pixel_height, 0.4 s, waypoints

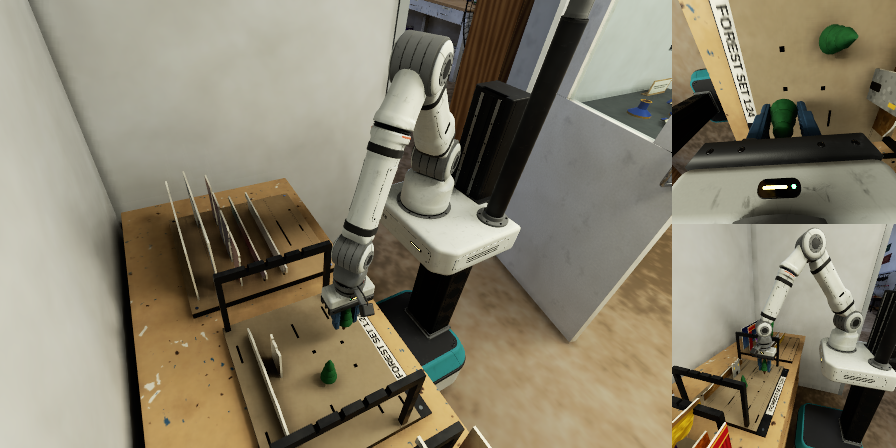R 62 730 534, 0 100 1, -89 0 -45, 37. Base. Camera 816, 4 63 77, 100 -6 0

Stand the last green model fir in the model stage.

R342331041499500500463 B500500500
